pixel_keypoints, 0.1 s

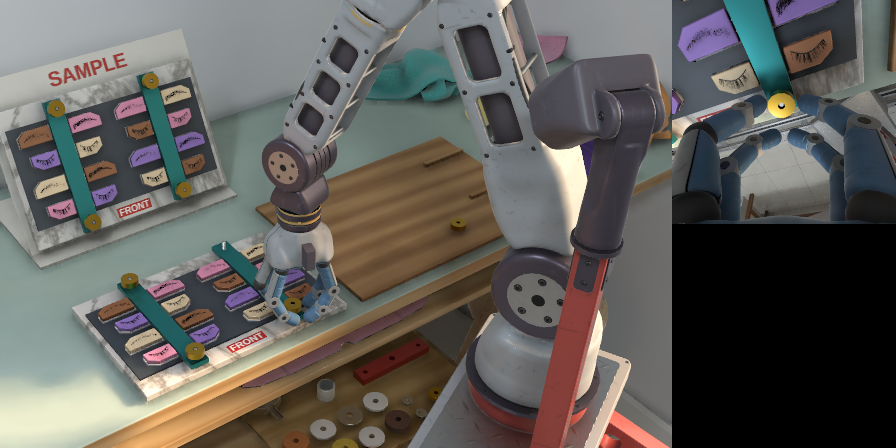R -55 122 1537, -3 84 54, 94 -16 30, 28, tips 19 -23 146, 18 21 146, -18 11 143, -18 -11 143. Base. Camera 1051, 5 -81 -59

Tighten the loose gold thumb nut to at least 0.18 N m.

R464520502453635497478609509t500500501i500501500m500508502r500492502
